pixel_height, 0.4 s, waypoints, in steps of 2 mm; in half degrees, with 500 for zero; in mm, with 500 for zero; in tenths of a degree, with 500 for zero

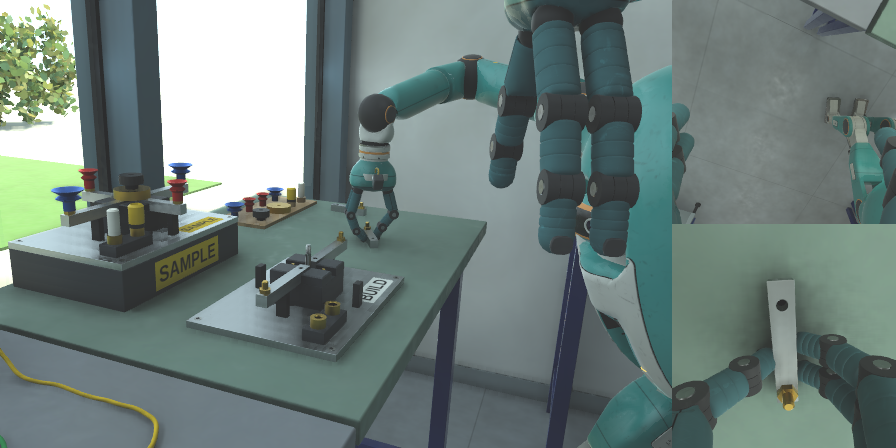R 79 313 1098, 0 100 0, -99 0 -11, 10, tips 0 -13 145, 12 14 147, -12 14 146. L 116 62 321, 0 100 0, 3 0 100, 126, tips 0 75 145, 12 -74 147, -12 -74 147. Base. Camera 1150, 1 26 96, 100 -3 0

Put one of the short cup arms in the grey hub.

R369224426499498500490t500531481i500475487m500476487 L534187544 B500500500
